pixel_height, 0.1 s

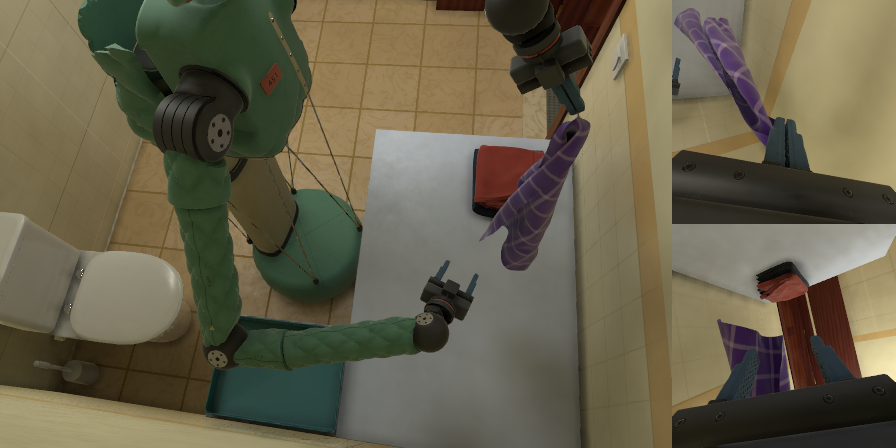R 170 1239 373, 45 44 78, -87 0 50, 65. L 315 742 506, 56 74 -37, 80 -60 -1, 2. Base. Camera 1547, -10 92 38, 99 11 0

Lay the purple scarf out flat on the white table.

R464261312502504499493 L574104805500500500498 B500500500
